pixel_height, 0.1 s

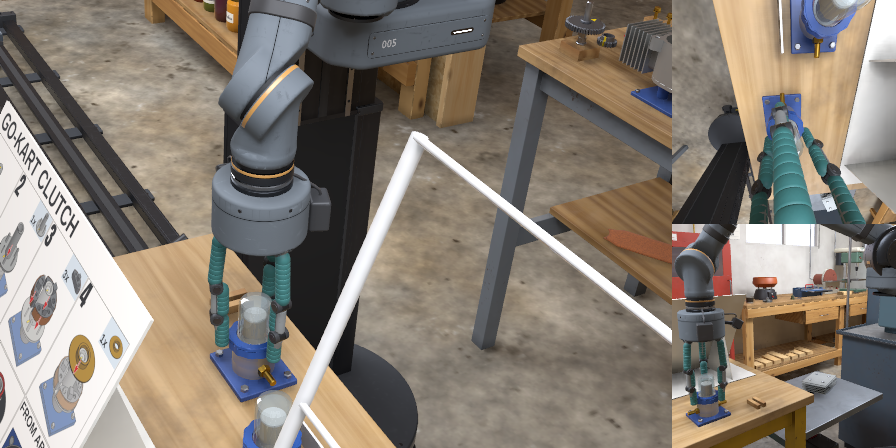R -34 715 871, 0 100 0, -34 0 -94, 56. Camera 772, 4 54 84, 100 -8 0

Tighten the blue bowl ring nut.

R253332057500502500495
